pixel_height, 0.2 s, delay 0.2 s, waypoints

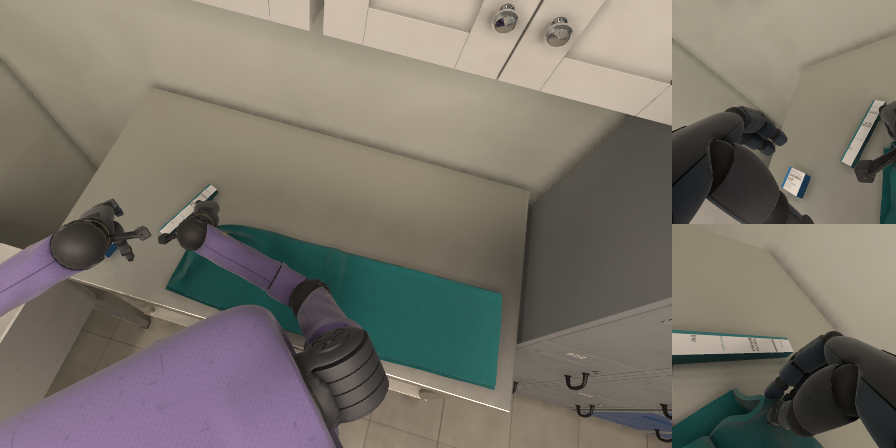R -272 976 442, -1 100 3, -4 -3 100, 0, tips 14 32 106, 26 46 107, 7 46 107. L -377 757 314, 0 100 0, 49 0 -87, 83, tips 17 11 104, 26 -92 107, 7 -92 107. Camera 1034, 6 91 42, 100 -7 0

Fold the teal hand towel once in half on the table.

R205220034500517500500t507535481i500478486m500487493 L120233277500500500500
